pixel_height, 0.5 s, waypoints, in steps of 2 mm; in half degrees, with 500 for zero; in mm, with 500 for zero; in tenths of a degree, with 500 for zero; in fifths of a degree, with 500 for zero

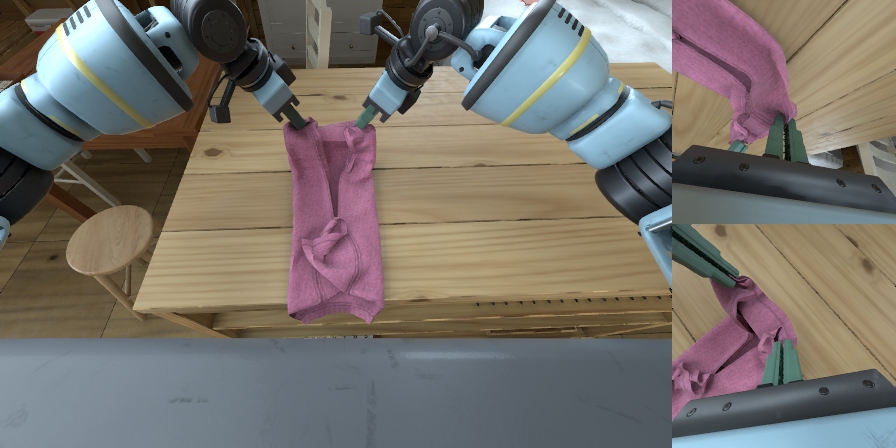R 54 317 440, -41 87 26, 43 -7 90, 3. L -76 315 439, 38 88 29, -54 -5 84, 4. Base. Head 0 58. Camera 1266, 0 85 53, 100 0 0

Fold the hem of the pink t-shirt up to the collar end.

R365124484502486497498 L294124485501513503497 B500500500
